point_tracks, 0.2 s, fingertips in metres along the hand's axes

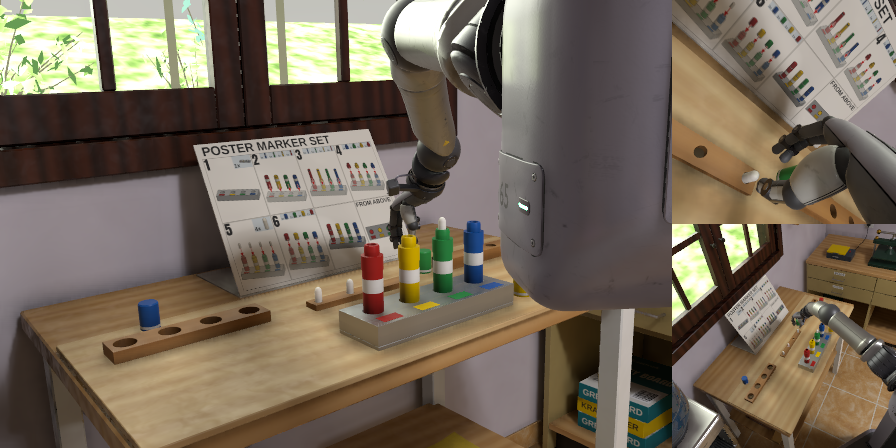R 124 36 1163, 4 98 21, -38 -18 91, 29, tips 13 19 104, 20 60 106, 6 60 105, -9 33 55. Base. Camera 365, -4 -98 -21
0: (402.9, 176.9, 1.138)
1: (410.7, 246.3, 1.141)
2: (397.8, 240.6, 1.185)
3 thumb: (0.013, 0.019, 0.104)
4 index: (0.020, 0.060, 0.106)
5 middle: (0.006, 0.060, 0.105)
6 ring: (-0.009, 0.033, 0.055)
base: (0.000, 0.000, 0.000)

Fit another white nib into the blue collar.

0: (404.0, 188.2, 1.143)
1: (411.8, 257.2, 1.146)
2: (398.8, 251.0, 1.191)
3 thumb: (0.013, 0.018, 0.104)
4 index: (0.020, 0.061, 0.106)
